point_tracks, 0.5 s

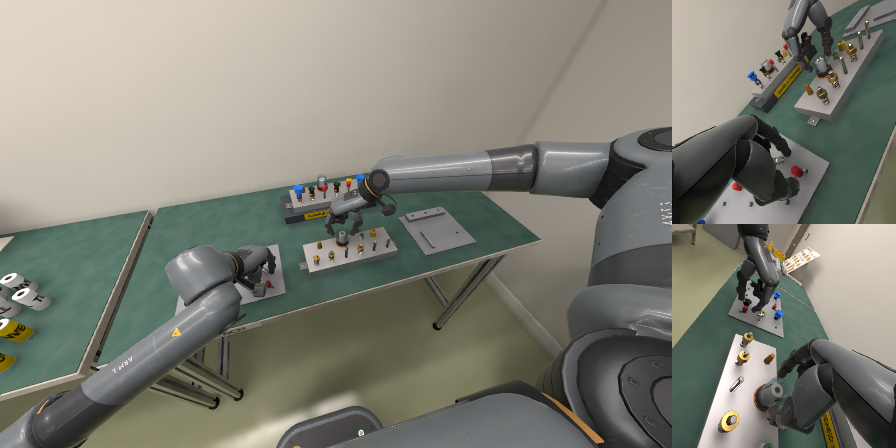R 18 18 640, -3 71 70, -99 -11 7, 25, tips 17 18 123, 26 75 125, 6 44 74, -13 40 67. L -179 134 561, 1 68 73, -15 72 -67, 17, tips 17 -23 124, 26 -70 125, 6 -43 75, -13 -40 66. Base. Head -14 45. Camera 534, 0 -71 -71
0: (343.8, 196.0, 0.556)
1: (349.3, 230.2, 0.639)
2: (333.6, 228.4, 0.642)
3: (0.017, 0.018, 0.123)
4: (0.026, 0.075, 0.125)
5: (0.006, 0.044, 0.074)
6: (-0.013, 0.040, 0.067)
10: (249.4, 247.8, 0.474)
11: (260.6, 283.3, 0.549)
12: (266.0, 270.1, 0.574)
13: (0.017, -0.023, 0.124)
14: (0.026, -0.070, 0.125)
15: (0.006, -0.043, 0.075)
16: (-0.013, -0.040, 0.066)
base: (0.000, 0.000, 0.000)
head: (-0.239, 0.784)

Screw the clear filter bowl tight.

0: (341.7, 196.2, 0.556)
1: (345.2, 226.3, 0.650)
2: (334.9, 234.5, 0.625)
3: (0.016, 0.018, 0.123)
5: (0.006, 0.044, 0.075)
10: (249.7, 247.7, 0.474)
11: (260.8, 283.2, 0.549)
12: (266.2, 270.1, 0.574)
14: (0.026, -0.070, 0.124)
15: (0.006, -0.043, 0.076)
base: (0.000, 0.000, 0.001)
